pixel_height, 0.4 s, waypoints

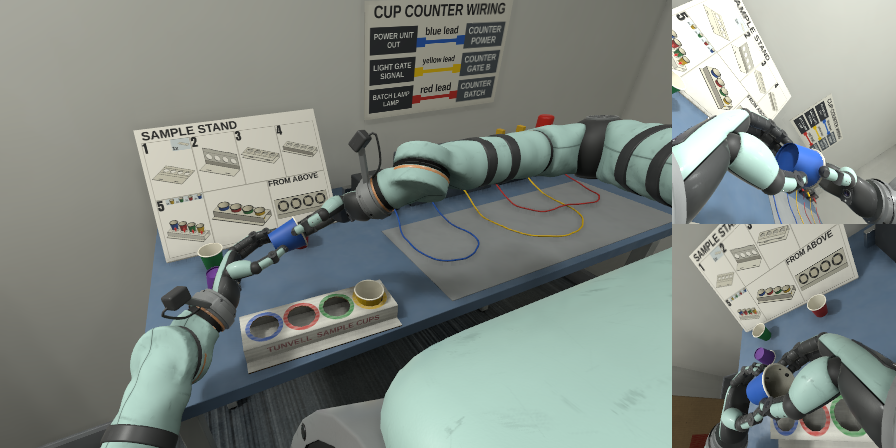R -69 268 435, -88 30 -37, -15 55 82, 38, tips 13 13 105, 18 64 106, 4 65 105. L -102 280 421, 88 -31 37, 38 0 -92, 30, tips 12 -16 104, 18 -60 105, 4 -59 105. Base. Camera 444, -2 51 86, 100 4 0

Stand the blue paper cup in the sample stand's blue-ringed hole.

R297229176500500500485t500503500i500498500m500498500 L275242164500500500502t500501500i500498500m500498500
